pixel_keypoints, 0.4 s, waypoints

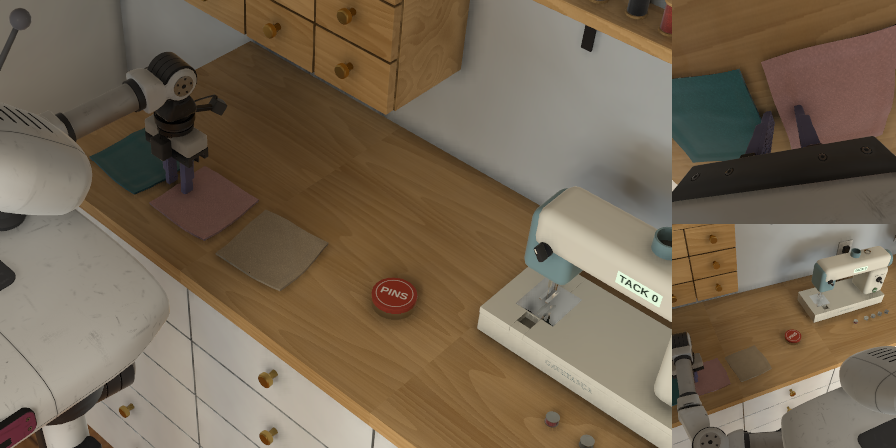R -278 -77 1990, -4 74 67, 74 47 -48, 30. Camera 1297, 3 -74 -67

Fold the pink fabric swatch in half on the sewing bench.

R340358502340434498348442505
